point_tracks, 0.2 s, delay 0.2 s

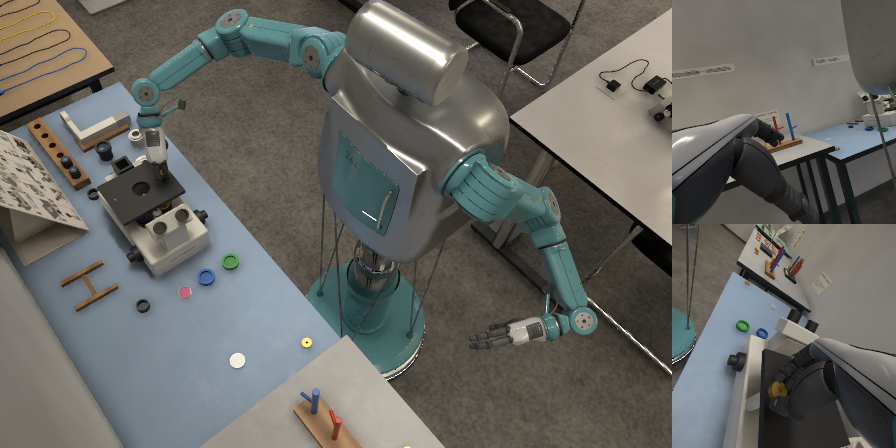R -469 -144 1605, -6 54 84, 14 84 -53, 17, tips 11 30 124, 21 62 126, 4 62 125. L 360 268 1428, -76 22 61, 60 -13 79, 96, tips 15 12 123, 21 -106 124, 4 -106 125. Base. Camera 1471, 6 -54 -84
0: (155.2, 141.5, 1.505)
1: (163.8, 164.9, 1.615)
2: (163.6, 175.6, 1.596)
3: (0.011, 0.030, 0.124)
4: (0.021, 0.062, 0.126)
5: (0.004, 0.062, 0.125)
10: (530.7, 328.0, 1.354)
11: (492.3, 326.7, 1.474)
12: (473.3, 340.2, 1.382)
13: (0.015, 0.012, 0.123)
14: (0.021, -0.106, 0.124)
15: (0.004, -0.106, 0.125)
base: (0.000, 0.000, 0.000)

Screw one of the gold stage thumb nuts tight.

0: (154.8, 141.4, 1.504)
1: (163.8, 167.2, 1.611)
2: (163.1, 173.7, 1.598)
3: (0.025, 0.058, 0.114)
4: (0.020, 0.046, 0.119)
5: (0.004, 0.054, 0.122)
10: (530.7, 328.1, 1.354)
11: (492.3, 326.8, 1.474)
12: (473.3, 340.3, 1.382)
